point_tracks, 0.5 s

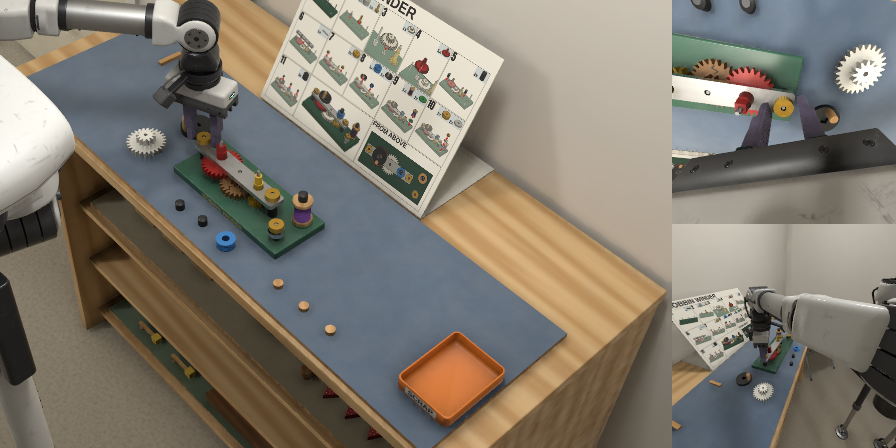R -224 -152 1738, -5 69 72, -91 -33 26, 35. Base. Camera 1235, 5 -69 -72
0: (200.2, 77.8, 1.652)
1: (217.3, 138.9, 1.731)
2: (189.2, 128.9, 1.745)
base: (0.000, 0.000, 0.000)

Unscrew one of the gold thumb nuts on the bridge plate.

0: (200.2, 78.4, 1.651)
1: (203.0, 145.2, 1.718)
2: (203.2, 123.9, 1.756)
